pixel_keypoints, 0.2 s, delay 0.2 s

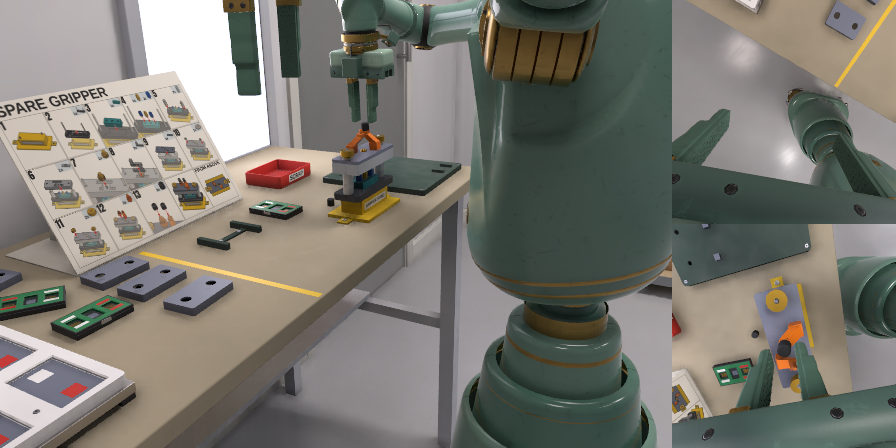R 53 -206 1181, 6 92 38, 85 15 -51, 24. L -65 -152 626, 4 93 35, 25 -35 90, 110. Base. Camera 400, -4 -93 -35

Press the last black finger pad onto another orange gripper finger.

R507226500509320509520326492 L425110500 B500500500
